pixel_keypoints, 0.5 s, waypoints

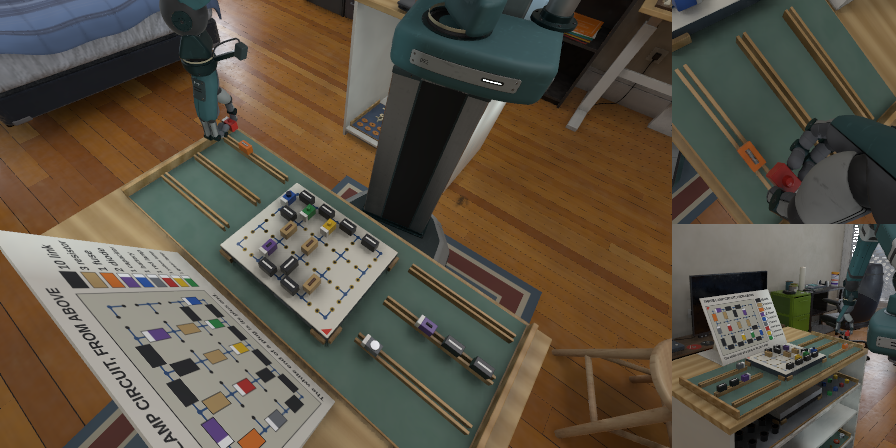R -242 -251 757, 26 3 97, -43 90 9, 11, tips 18 50 120, 23 75 99, 5 76 104. Base. Camera 599, 5 -56 -83

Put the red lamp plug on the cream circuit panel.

R417385366427394394428408392t502507496i500500500m500498500 B500500500
